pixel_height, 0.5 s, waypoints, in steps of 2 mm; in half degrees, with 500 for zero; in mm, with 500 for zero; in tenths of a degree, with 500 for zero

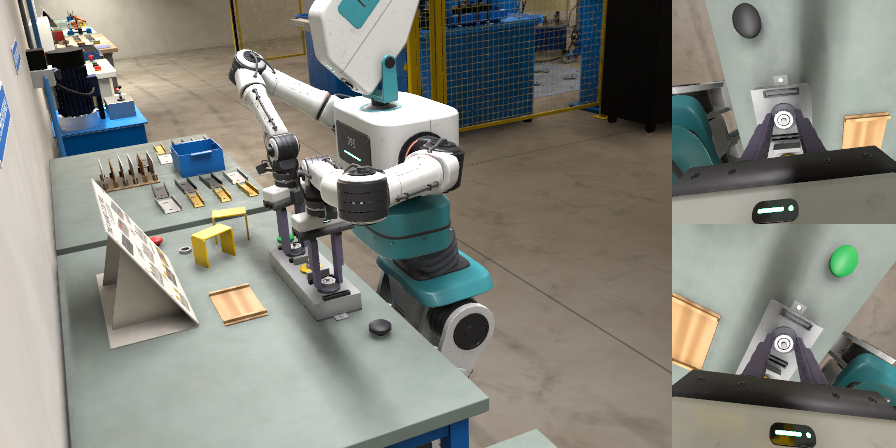R -161 690 1613, 0 100 0, 74 0 68, 41. L -73 689 1398, 0 100 0, -91 0 -42, 40. Base. Camera 1606, -3 37 93, 100 8 0

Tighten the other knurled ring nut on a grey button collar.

R294244458500442500501 L327279458500445500500 B500500500
